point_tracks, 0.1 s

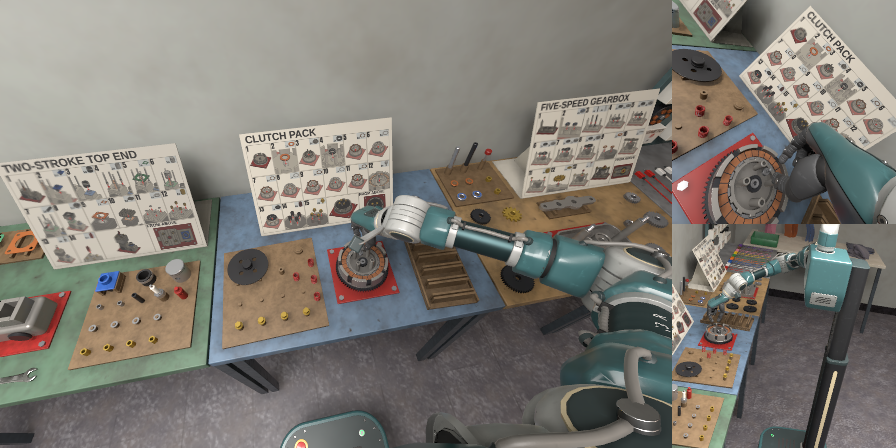R 68 45 731, 1 60 80, -52 -68 52, 6, tips 15 32 124, 16 62 125, 6 44 74, -10 40 66, -21 39 60. Base. Head -11 53. Camera 1527, 0 -60 -80
0: (364.8, 210.6, 0.635)
1: (364.5, 244.1, 0.724)
2: (358.7, 236.9, 0.738)
3: (0.015, 0.032, 0.124)
4: (0.016, 0.062, 0.125)
5: (0.006, 0.044, 0.074)
6: (-0.010, 0.040, 0.066)
7: (-0.021, 0.039, 0.060)
base: (0.000, 0.000, 0.000)
head: (-0.192, 0.924)

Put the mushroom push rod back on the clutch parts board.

0: (364.7, 211.5, 0.643)
1: (362.9, 244.9, 0.732)
2: (359.3, 236.7, 0.747)
3: (0.015, 0.031, 0.124)
6: (-0.010, 0.040, 0.065)
